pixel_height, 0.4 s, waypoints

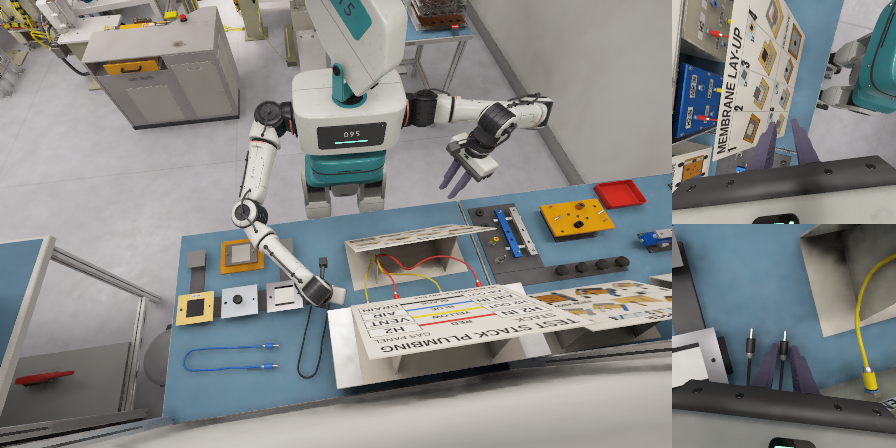R -29 1040 268, 12 97 21, 97 -7 -24, 23. L 329 762 511, -12 99 -6, -49 0 87, 28. Base. Camera 1060, -1 89 46, 100 1 0

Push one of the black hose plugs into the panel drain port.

R330294018500500500510 L447189297 B500500500
